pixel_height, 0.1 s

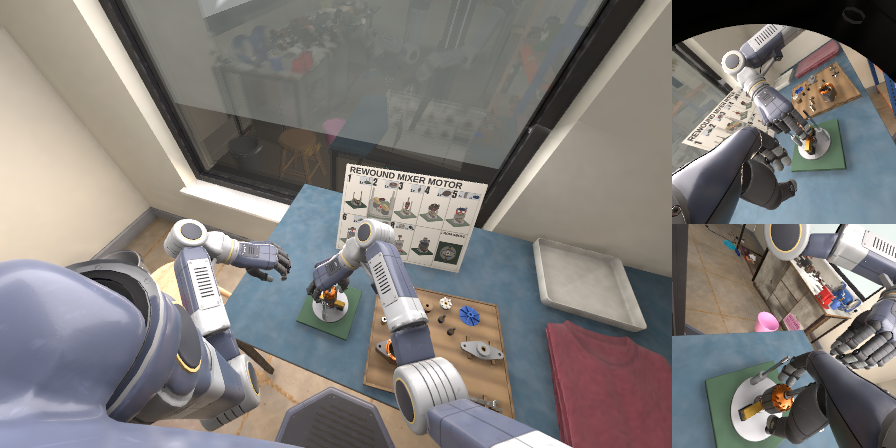R -15 665 298, 1 100 3, -95 1 -31, 49, tips 15 15 124, 24 78 126, 6 79 126, -10 40 59, -22 40 54. L -159 611 318, 20 98 3, -97 21 -13, 19, tips 15 -30 125, 21 -64 125, 4 -65 126, -12 -65 122, -28 -67 109. Base. Camera 765, 0 77 63, 100 0 0

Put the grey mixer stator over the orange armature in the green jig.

R329292100500500500501t500500500i500500500m501500500r500500507l501499504 L275276154t500500500i500500500m500500501r500500500l500500500 B500500500
